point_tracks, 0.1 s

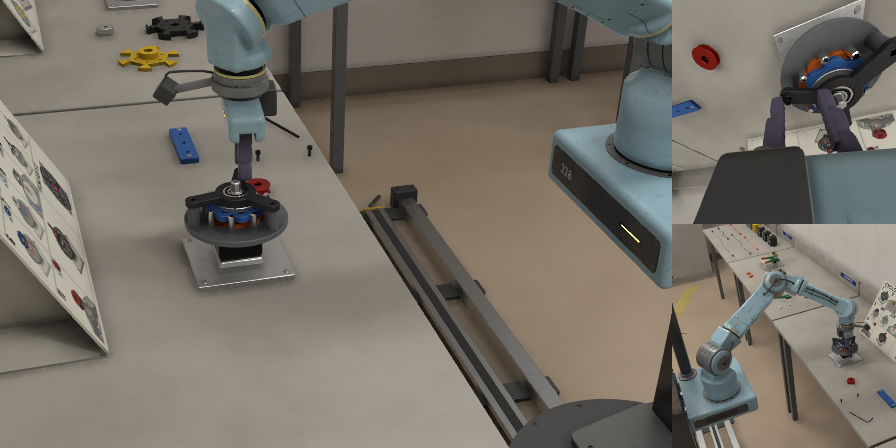R -118 -86 1406, -2 87 50, 18 49 -85, 34. Base. Camera 743, 2 -87 -49
0: (238.9, 65.2, 1.347)
1: (238.6, 145.5, 1.429)
2: (243.0, 164.4, 1.384)
base: (0.000, 0.000, 0.000)

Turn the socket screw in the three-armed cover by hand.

0: (238.9, 65.6, 1.346)
1: (236.4, 146.1, 1.428)
2: (245.3, 164.6, 1.383)
